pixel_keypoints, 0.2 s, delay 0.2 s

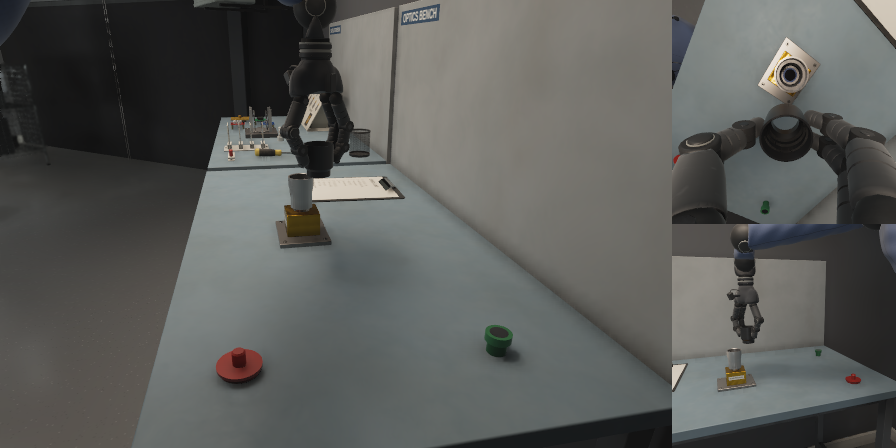R -37 -139 885, 0 93 37, 74 -25 62, 48, tips 0 -35 176, 15 35 178, -15 36 178. Base. Camera 1244, 1 -93 -37

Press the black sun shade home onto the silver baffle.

R461298558453389562473384550t500531489i500476493m500475493 B500500500
